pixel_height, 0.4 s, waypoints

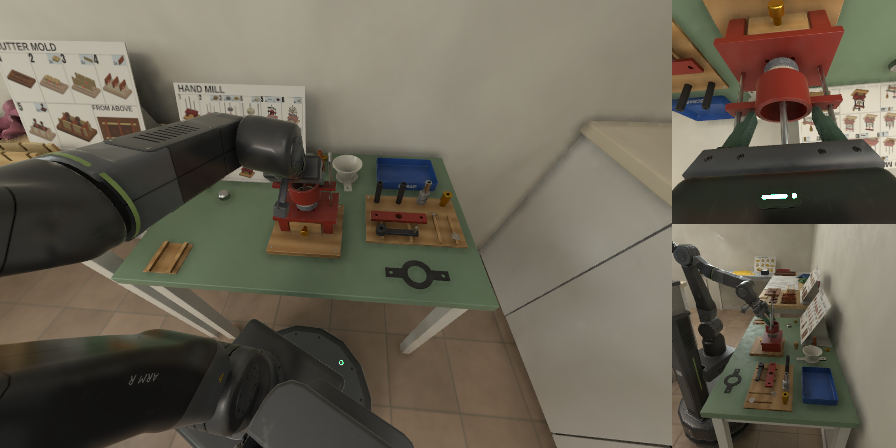R -80 354 435, 5 77 63, -100 0 7, 79. Base. Head -61 50. Camera 525, 0 77 64, 100 0 0

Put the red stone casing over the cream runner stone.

R303182162500500500490 B500500500
